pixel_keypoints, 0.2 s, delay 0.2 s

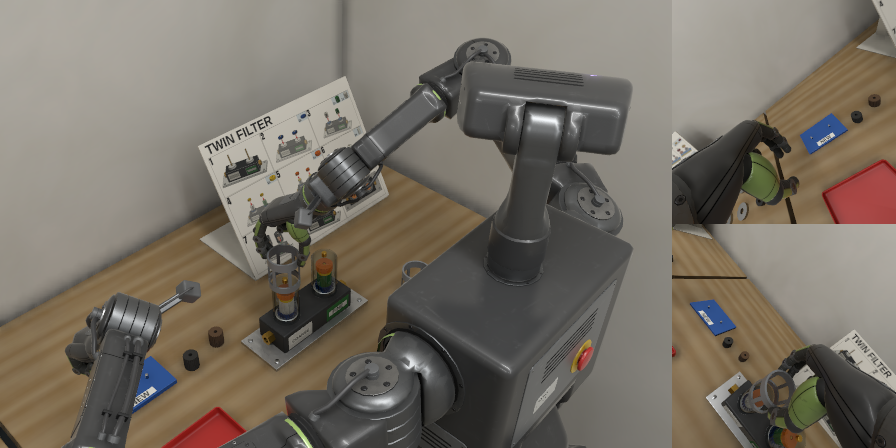R -91 54 1274, -1 78 62, -90 -27 33, 49, tips 14 14 124, 24 79 126, 6 78 125, -10 43 56, -22 42 51. L -317 221 1066, -1 78 62, 72 44 -54, 35, tips 15 -22 124, 24 -72 125, 7 -72 126, -10 -40 66, -21 -39 60. Base. Camera 1862, 1 -78 -62

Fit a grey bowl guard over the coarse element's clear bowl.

R445466502459558500436538504t501518497i499490498m500491498r500500500l501500500 L268638500296741499272708501t500500500i500500500r500500500l500500499 B500500500
